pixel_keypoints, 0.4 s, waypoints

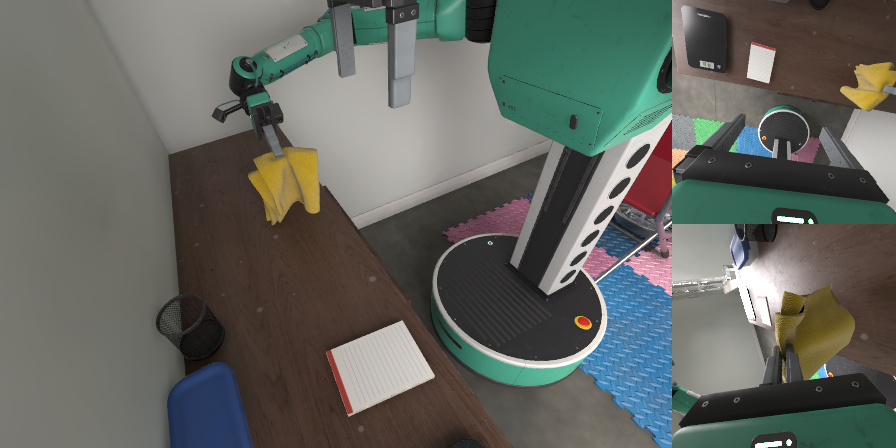R -131 -159 715, 40 90 -19, -13 25 96, 7. L 37 -162 352, 12 73 67, -40 -58 71, 110. Camera 1342, -12 -72 -68

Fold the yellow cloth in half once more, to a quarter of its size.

R420330500432396501433402492 L525103500
